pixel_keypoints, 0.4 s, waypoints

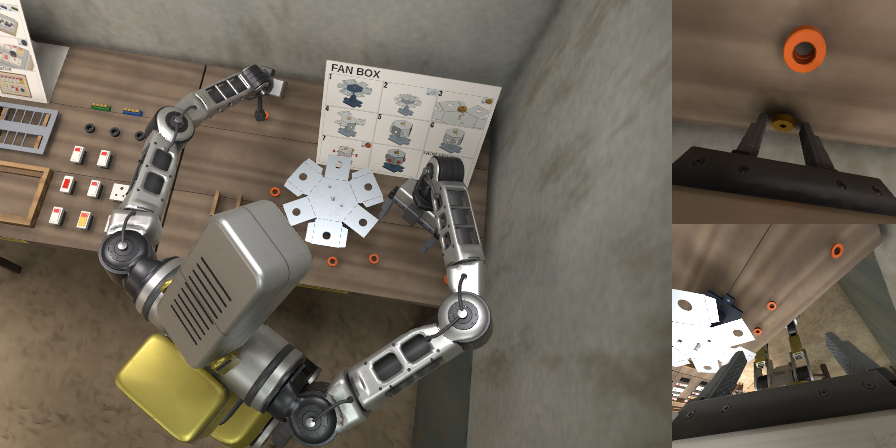R 153 14 1196, -26 54 80, 74 65 -19, 110. L -181 -390 1538, 11 -17 98, -96 -29 6, 46. Base. Camera 1353, 4 -32 -95

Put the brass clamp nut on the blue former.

R589462500 L426290500430292499443298500 B500500500
